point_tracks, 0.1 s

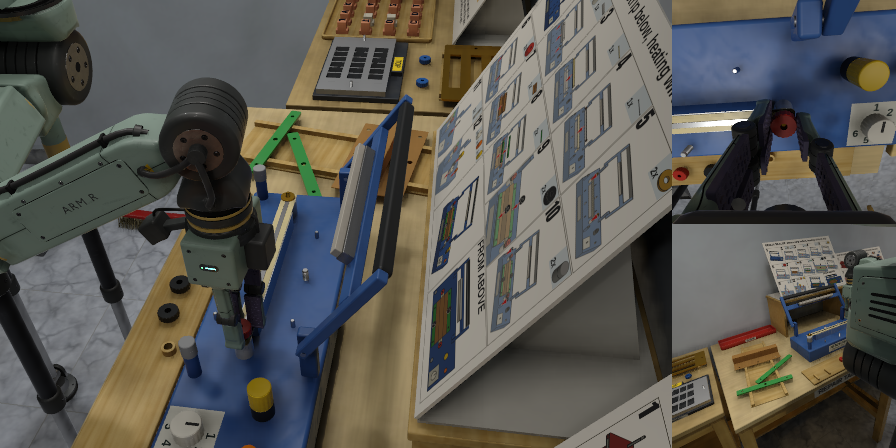R -106 108 735, 3 77 63, -22 62 -75, 23. Base. Camera 660, -4 -77 -64
0: (223.7, 238.7, 0.659)
1: (244.6, 308.0, 0.751)
2: (231.7, 336.8, 0.718)
base: (0.000, 0.000, 0.000)

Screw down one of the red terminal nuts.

0: (223.7, 238.6, 0.659)
1: (246.5, 303.8, 0.756)
2: (229.6, 341.6, 0.713)
